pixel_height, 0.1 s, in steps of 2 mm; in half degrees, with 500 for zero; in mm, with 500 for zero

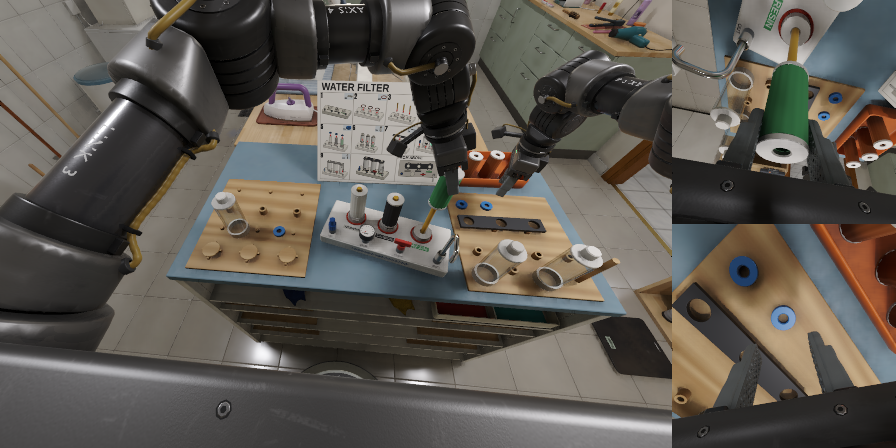R 472 484 493, 0 100 0, 50 0 87, 46. L 237 348 369, 42 91 -4, 8 0 100, 40. Camera 1465, 0 80 60, 100 0 0

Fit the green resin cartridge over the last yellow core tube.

R502185491500500500500 L448181557500500500461
